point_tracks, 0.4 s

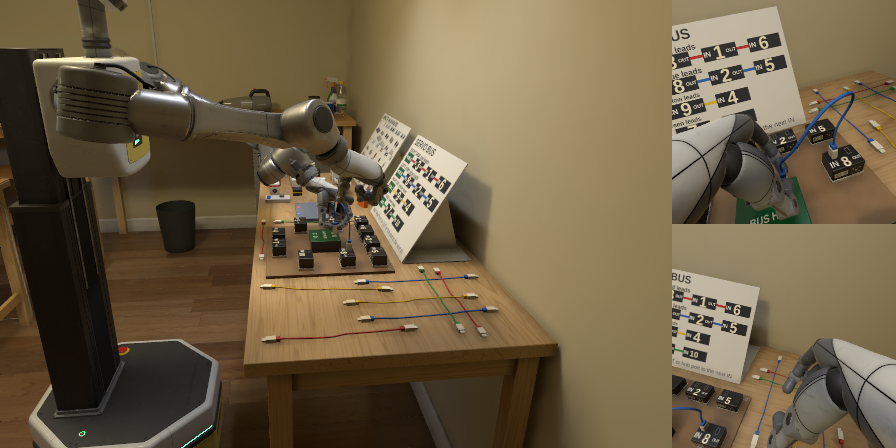R 52 -46 1017, -3 71 70, 100 2 3, 13, tips 16 30 122, 18 72 123, 7 47 80, -11 43 71. L -5 13 1271, 5 100 -5, -98 4 -17, 0, tips 18 -41 122, 19 -63 124, 7 -49 68, -12 -46 60. Base. Camera 1285, 1 -94 -35
0: (363.2, 156.3, 0.932)
1: (351.3, 201.4, 1.016)
2: (366.6, 201.7, 1.017)
3: (0.016, 0.030, 0.122)
4: (0.018, 0.072, 0.123)
5: (0.007, 0.047, 0.080)
6: (-0.011, 0.043, 0.071)
10: (331.0, 183.6, 1.278)
11: (329.5, 228.1, 1.269)
12: (336.9, 227.8, 1.273)
13: (0.018, -0.041, 0.122)
14: (0.019, -0.063, 0.124)
15: (0.007, -0.049, 0.068)
16: (-0.012, -0.046, 0.060)
base: (0.000, 0.000, 0.000)

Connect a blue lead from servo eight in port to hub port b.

0: (363.2, 156.4, 0.932)
1: (351.3, 201.5, 1.016)
2: (366.7, 201.9, 1.017)
4: (0.019, 0.072, 0.123)
10: (330.8, 184.7, 1.279)
11: (329.3, 229.1, 1.271)
12: (336.6, 228.8, 1.274)
13: (0.026, -0.068, 0.108)
14: (0.023, -0.039, 0.109)
